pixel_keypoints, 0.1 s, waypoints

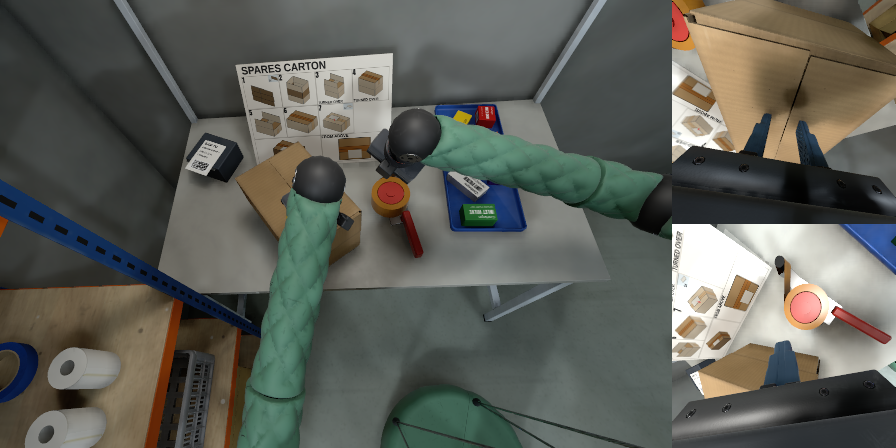R 114 -127 763, -9 11 99, 77 63 0, 0. L -68 -51 740, -19 8 98, -82 54 -21, 36. Base. Camera 845, -6 -44 -90

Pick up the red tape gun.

R571412522552425519560429521 L476455514461478513478460511 B500500500
